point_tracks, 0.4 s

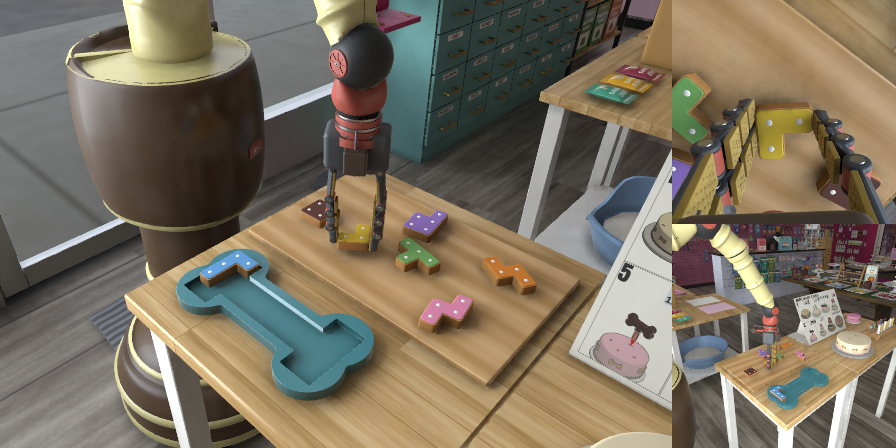R 29 11 882, -1 81 59, -99 -8 9, 50. Camera 569, 1 -81 -58
0: (356.1, 163.2, 0.811)
1: (375.7, 231.9, 0.879)
2: (331.3, 228.3, 0.885)

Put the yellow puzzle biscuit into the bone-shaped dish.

0: (339.6, 140.2, 0.781)
1: (359.1, 214.2, 0.846)
2: (317.6, 208.8, 0.856)
